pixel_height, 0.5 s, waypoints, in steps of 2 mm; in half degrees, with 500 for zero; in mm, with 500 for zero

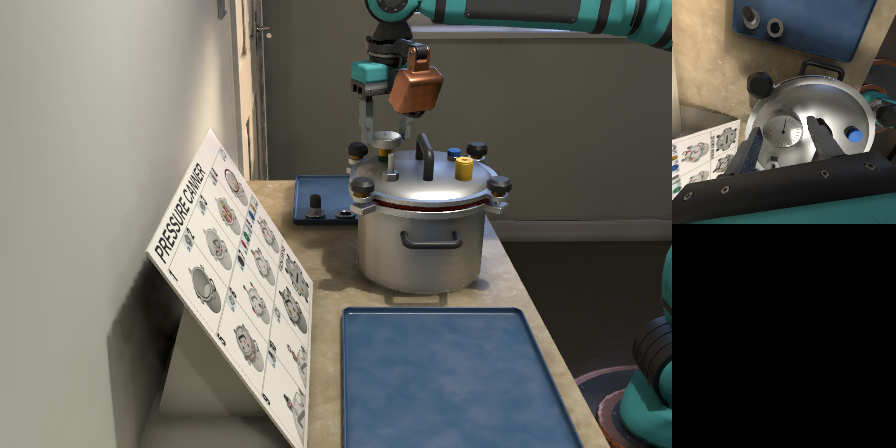R 84 357 1183, 0 100 0, 89 0 46, 61. Camera 1439, 0 40 92, 100 0 0

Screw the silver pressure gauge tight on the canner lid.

R385133541500407500500
